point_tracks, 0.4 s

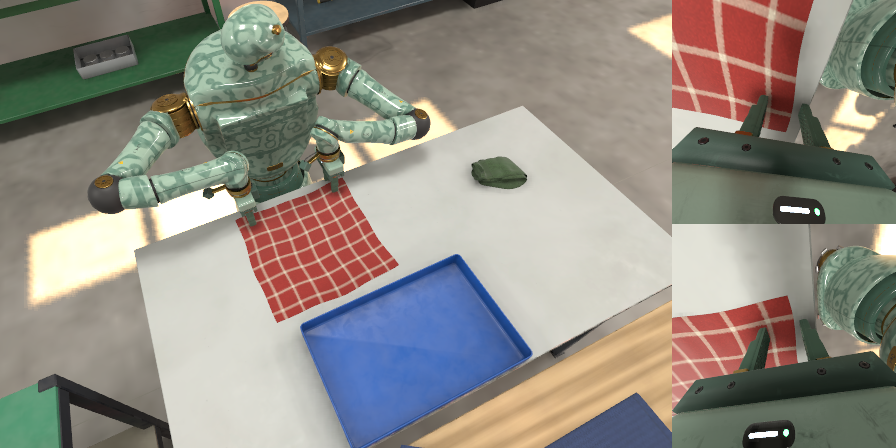R -261 -24 1220, 4 58 81, -44 -72 54, 43. L -16 -131 1282, 5 59 81, -42 -72 55, 44. Base. Camera 992, -4 -57 -82
0: (239.0, 188.9, 1.122)
1: (251.8, 222.5, 1.202)
2: (245.0, 207.6, 1.237)
10: (327.6, 154.3, 1.185)
11: (325.8, 175.1, 1.300)
12: (334.2, 188.6, 1.265)
base: (0.000, 0.000, 0.000)

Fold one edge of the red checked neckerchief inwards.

0: (240.2, 191.8, 1.119)
1: (251.9, 222.9, 1.205)
2: (247.0, 212.3, 1.229)
10: (328.8, 156.6, 1.182)
11: (328.1, 179.0, 1.292)
12: (334.6, 189.2, 1.265)
